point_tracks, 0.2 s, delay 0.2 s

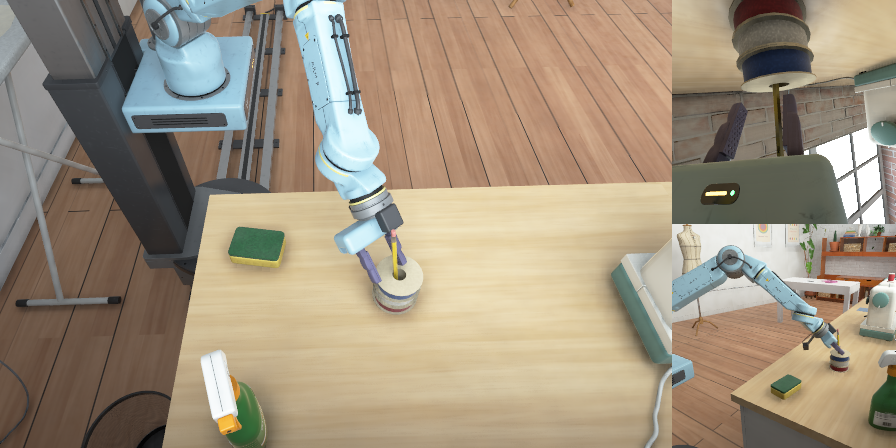R 100 58 723, 43 88 21, 79 -48 39, 44. Camera 1501, -1 -61 -79
0: (365.4, 193.1, 0.698)
1: (381.4, 268.6, 0.711)
2: (410.2, 248.4, 0.736)

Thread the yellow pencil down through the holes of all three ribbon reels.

0: (363.2, 178.1, 0.701)
1: (379.0, 253.6, 0.714)
2: (407.7, 234.0, 0.739)
